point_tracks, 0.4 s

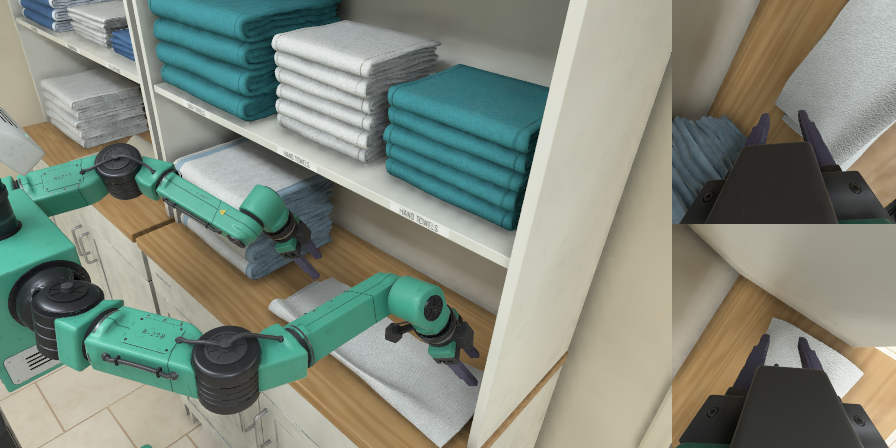R 244 256 938, 52 60 61, -22 78 -58, 42. L -47 91 1185, 43 56 71, -8 81 -59, 42. Camera 810, 0 -84 -55
0: (444.4, 334.0, 0.866)
1: (471.9, 349.5, 0.956)
2: (469.6, 381.9, 0.920)
10: (288.5, 234.4, 1.100)
11: (313.1, 274.9, 1.167)
12: (315.9, 251.7, 1.203)

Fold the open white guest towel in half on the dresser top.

0: (442.1, 341.7, 0.890)
1: (470.3, 353.3, 0.981)
2: (481.2, 382.5, 0.935)
10: (291.6, 242.0, 1.120)
11: (325.1, 276.7, 1.182)
12: (317.0, 257.9, 1.225)
